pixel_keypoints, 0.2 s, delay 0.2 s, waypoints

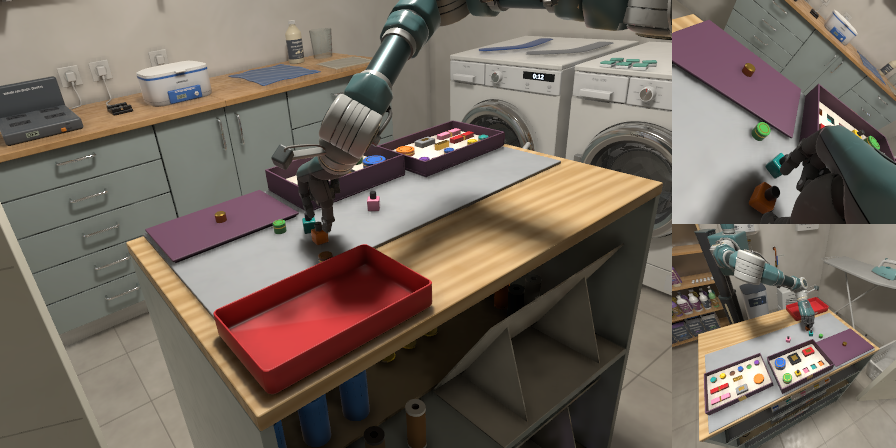R -31 -11 900, 7 86 51, -49 -42 76, 27, tips 15 18 124, 15 76 125, 6 44 74, -10 41 66, -21 39 59. Base. Camera 449, -10 -89 -45

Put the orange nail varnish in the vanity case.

R475396501487498503476482499t500503500i499496500m500500500r500500500l500499500 B500500500
